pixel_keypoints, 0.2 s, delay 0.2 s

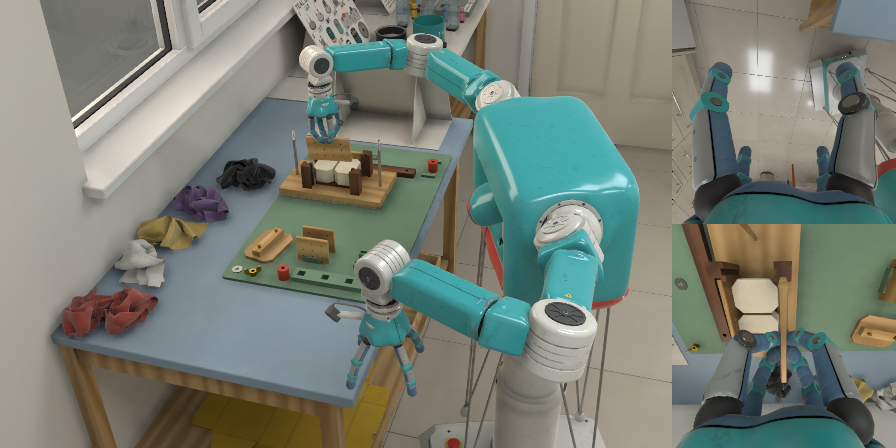R -23 -224 2140, 12 83 54, -90 32 -29, 9, tips 0 -12 122, 10 0 122, 0 10 122, -12 0 122. L 86 243 1413, 6 82 57, -54 -45 71, 126, tips 0 73 123, 73 0 123, 0 -73 123, -73 0 123. Base. Camera 1224, -6 -82 -57

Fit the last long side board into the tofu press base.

R485313503494374502487377504t500513492i480499487m499480488r521499487 L547630500 B500500500
